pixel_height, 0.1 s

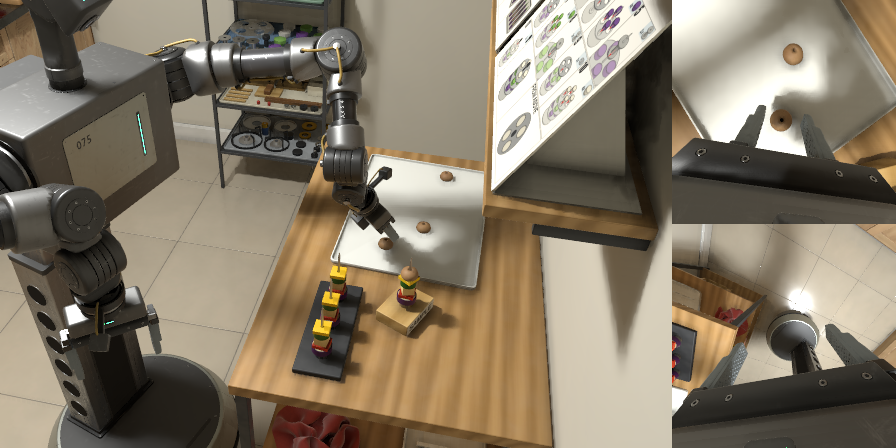R -323 830 667, 0 100 0, -89 0 -45, 110. L 149 997 1202, 46 84 29, 53 0 -85, 50. Base. Camera 1053, 2 63 77, 100 -3 0

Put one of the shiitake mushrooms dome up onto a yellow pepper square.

R118356224 L384235036 B500500500
